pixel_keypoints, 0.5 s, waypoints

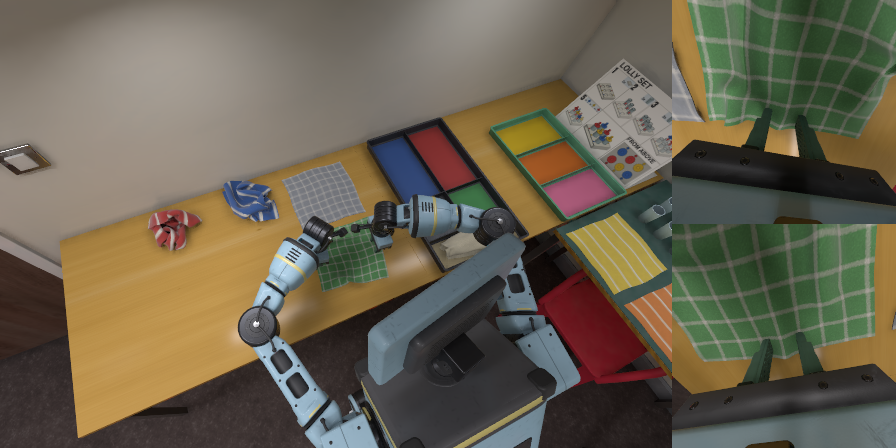R 139 72 1222, -4 46 89, -29 -85 43, 34. L -60 117 1190, -4 46 89, 21 87 -44, 34. Base. Camera 1943, 4 -46 -89

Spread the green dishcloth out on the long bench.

R543507503540538505536522501 L482528503483558505480542501 B499500500
